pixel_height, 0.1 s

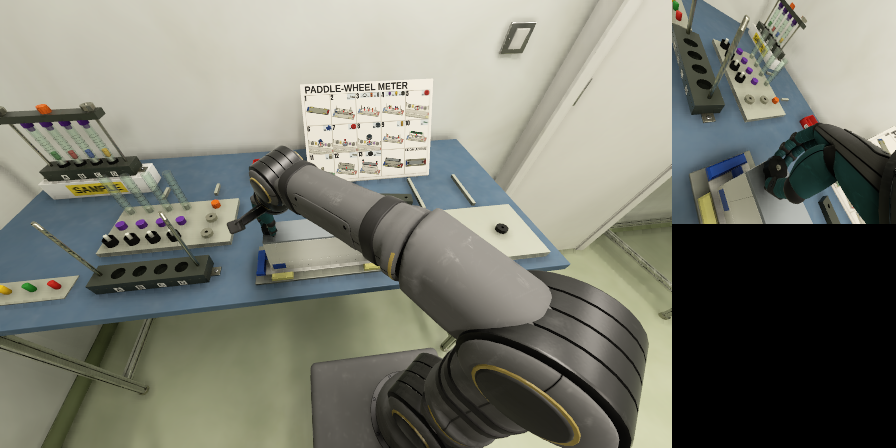R -142 392 357, 1 100 -1, -53 1 85, 22, tips 12 22 104, 20 58 105, 6 56 105. Base. Head -7 47. Camera 529, 0 73 68, 100 0 0

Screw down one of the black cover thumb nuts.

R267225139501567500485t503518494i499491498m500491496 B500500500
